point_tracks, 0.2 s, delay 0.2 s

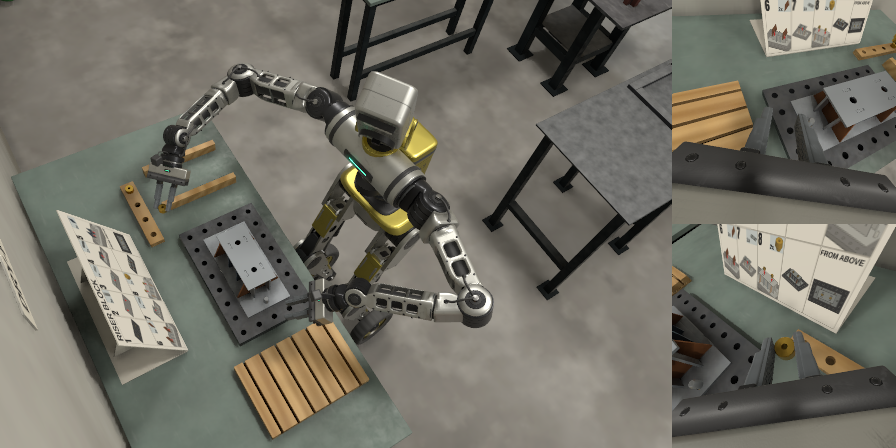R -510 -53 1775, -23 97 9, -97 -23 -1, 25. L -122 230 1618, -86 27 44, -1 -87 50, 30. Base. Camera 1658, 12 -50 -86
0: (169.8, 165.2, 1.764)
1: (169.0, 206.8, 1.775)
2: (154.2, 203.3, 1.775)
10: (327.5, 299.2, 1.565)
11: (289.6, 300.1, 1.630)
12: (289.1, 317.4, 1.605)
base: (0.000, 0.000, 0.000)

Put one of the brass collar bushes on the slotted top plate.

0: (188.4, 177.5, 1.723)
1: (191.5, 219.3, 1.737)
2: (184.4, 219.2, 1.735)
10: (327.5, 299.3, 1.565)
11: (289.6, 300.2, 1.630)
12: (289.2, 317.5, 1.605)
